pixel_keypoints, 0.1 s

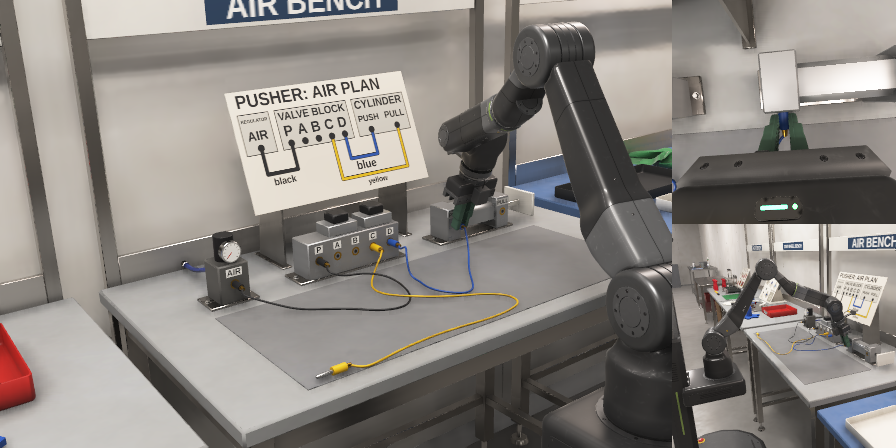R 279 -3 1727, -15 81 56, 83 -20 51, 13. Base. Camera 583, -5 -95 -30

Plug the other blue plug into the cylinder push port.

R635429500615500498630493501
